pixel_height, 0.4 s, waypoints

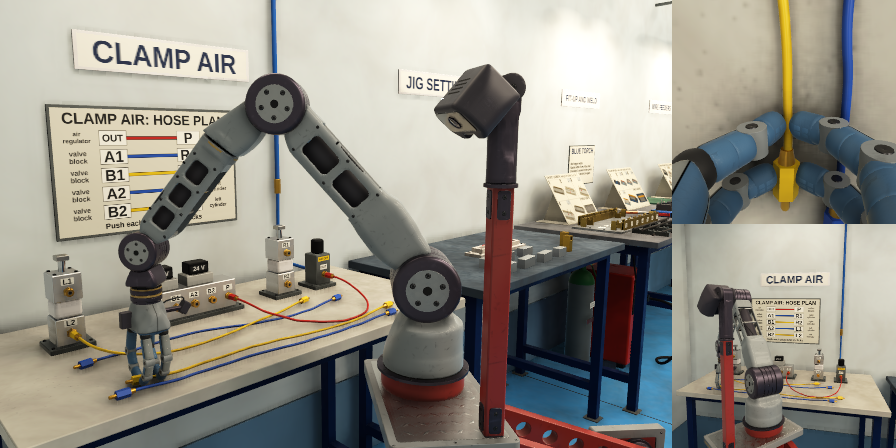R -375 458 1036, -2 100 -1, 68 0 -74, 1, tips 18 -6 148, 18 11 147, -18 14 145, -18 -12 145. Base. Camera 474, 0 15 99, 100 1 0

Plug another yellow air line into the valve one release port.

R148349062500504500499t500537472i500452462m500456468r500543469 B500500500
